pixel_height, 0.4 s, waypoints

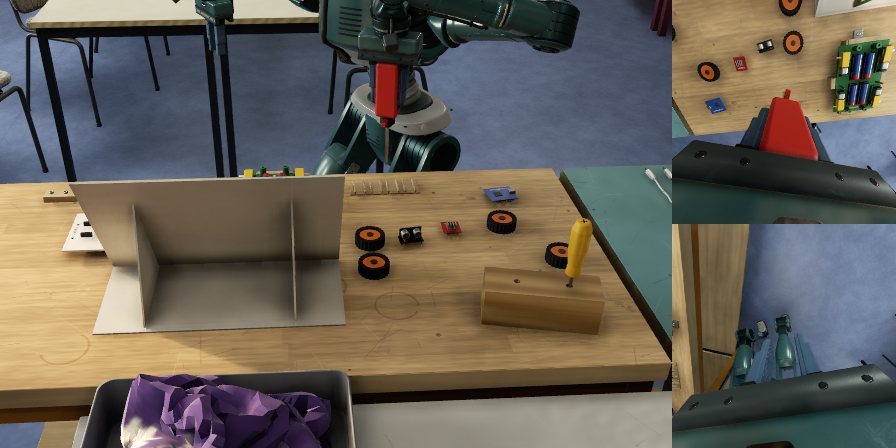R -285 640 1798, 0 100 0, -54 0 84, 30. L 98 580 1365, 0 100 1, -96 0 29, 42. Base. Camera 844, 0 54 84, 100 0 0

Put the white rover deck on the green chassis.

R216047203498500499500 L380096264500507500490 B509487534
